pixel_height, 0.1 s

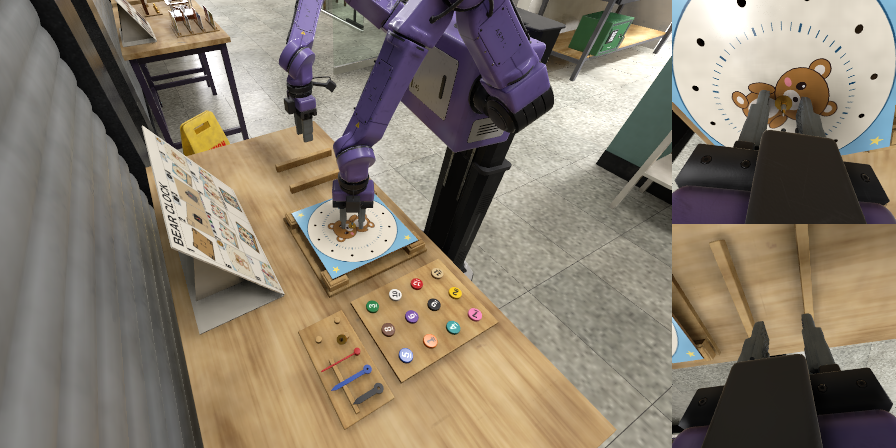R -102 512 859, 0 100 -1, -47 1 88, 40. L 33 596 569, 0 100 0, -100 0 3, 33. Base. Camera 646, -1 73 69, 100 2 0

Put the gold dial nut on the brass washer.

R304133134 L351216069 B500500500
